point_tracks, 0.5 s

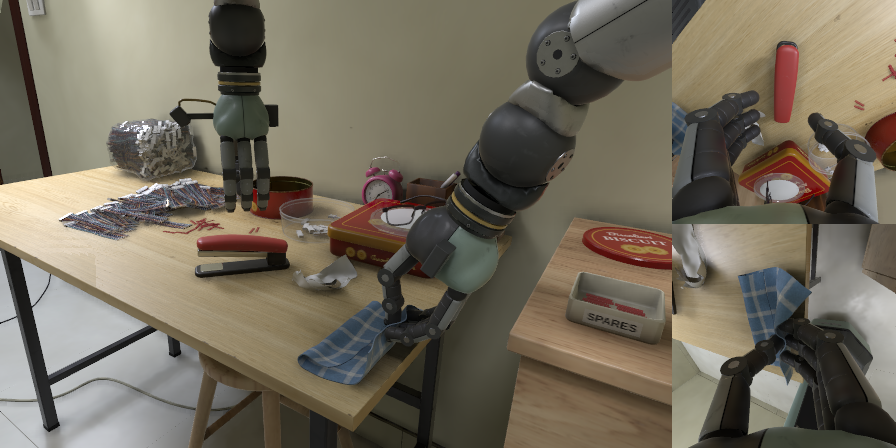R 76 108 509, -38 77 52, 74 59 -32, 0, tips 0 -9 146, 23 2 146, 0 8 149, -23 2 146. L -140 -47 686, -3 94 33, -27 -33 90, 56, tips 0 38 145, 23 -36 147, 0 -36 146, -23 -36 146. Camera 314, 2 -94 -33
0: (456.8, 239.2, 0.447)
1: (394.7, 312.8, 0.512)
2: (408.7, 324.3, 0.505)
3: (0.000, -0.009, 0.146)
4: (0.023, 0.002, 0.146)
5: (0.000, 0.008, 0.149)
6: (-0.023, 0.002, 0.146)
10: (239.8, 111.5, 0.646)
11: (241.0, 185.7, 0.720)
12: (245.5, 199.0, 0.651)
13: (0.000, 0.038, 0.145)
14: (0.023, -0.036, 0.147)
15: (0.000, -0.036, 0.146)
16: (-0.023, -0.036, 0.146)

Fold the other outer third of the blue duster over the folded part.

0: (390.9, 211.2, 0.481)
1: (370.3, 304.5, 0.530)
2: (385.3, 310.6, 0.520)
3: (0.000, -0.003, 0.144)
5: (0.000, 0.001, 0.146)
6: (-0.023, 0.001, 0.146)
10: (239.3, 111.5, 0.646)
11: (240.5, 185.7, 0.720)
12: (245.0, 199.0, 0.651)
16: (-0.023, -0.037, 0.147)
